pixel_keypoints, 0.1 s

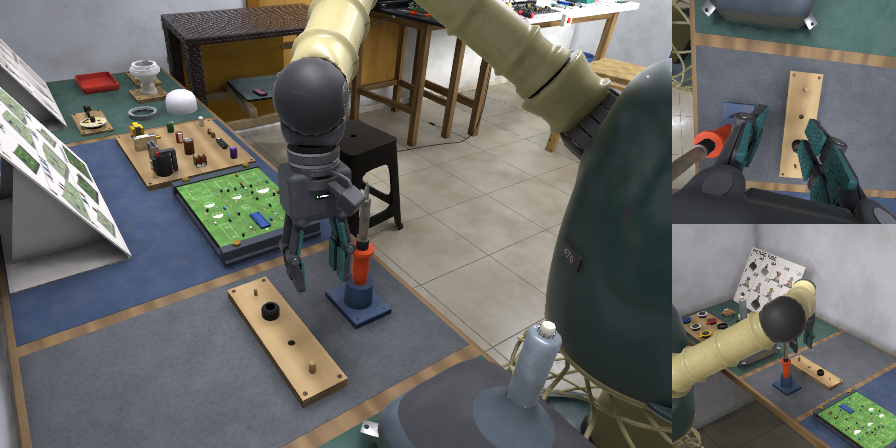R -25 58 679, 1 89 47, -93 19 -33, 50. Camera 567, 4 -83 -55

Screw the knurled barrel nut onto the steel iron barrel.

R451468540476569546431588542
